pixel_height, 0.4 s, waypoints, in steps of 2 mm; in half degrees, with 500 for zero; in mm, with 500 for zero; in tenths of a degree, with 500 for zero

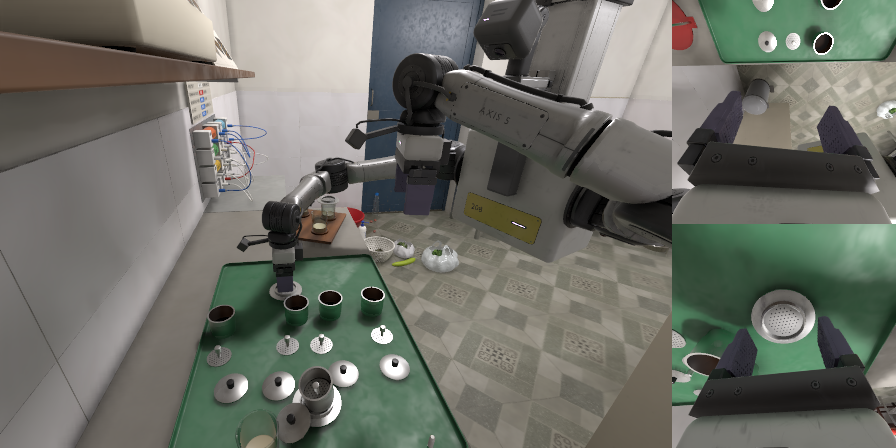R -123 477 669, 0 100 0, -16 0 99, 76. L 131 177 489, 0 100 0, 4 0 100, 94. Base. Camera 1329, 1 43 90, 100 -2 0

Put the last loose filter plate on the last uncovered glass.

R284282416500499499500 L410194576 B499500500
